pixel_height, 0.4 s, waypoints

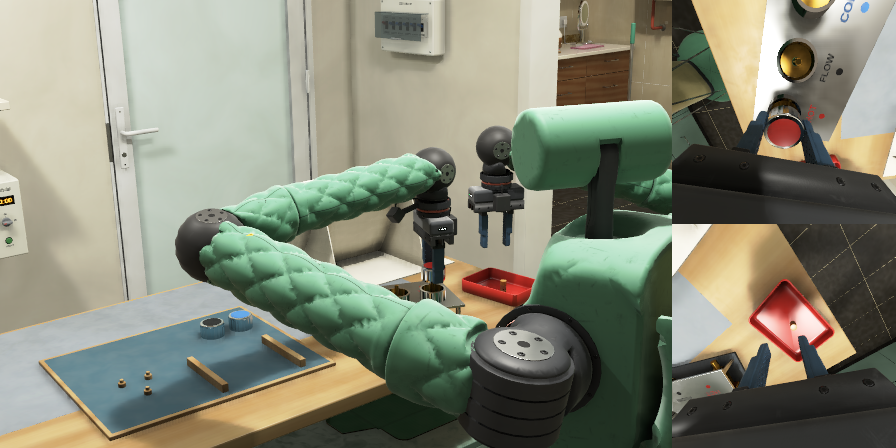R 326 616 1875, 0 100 0, 98 0 19, 40. L 173 618 1690, 0 100 0, -23 0 97, 46. Camera 737, -1 29 96, 100 3 0

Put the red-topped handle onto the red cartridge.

R494240121 L432273117500500500490
